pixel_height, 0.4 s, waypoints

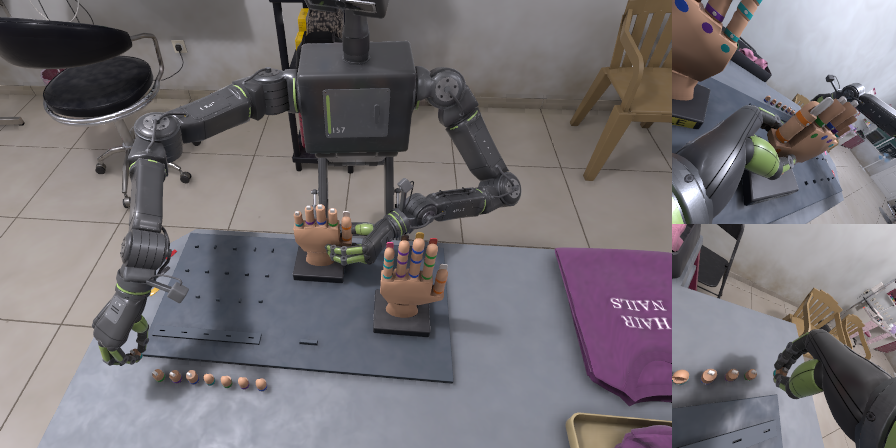R -418 779 368, -5 100 -4, -57 -6 -82, 7, tips 15 36 124, 23 55 124, 7 62 125, -10 43 56, -22 42 51. L -36 768 619, -98 15 11, 11 1 99, 22, tips 15 -29 124, 24 -66 125, 6 -66 125, -11 -43 56, -22 -41 51. Base. Camera 871, -3 75 66, 100 4 0

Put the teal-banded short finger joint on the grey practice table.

R140370029499501500493t501520492i498495498m499485493r500499501l500500500 L332243100500501500486t500472489i497518494m500516493r500500500l500500500 B500500500
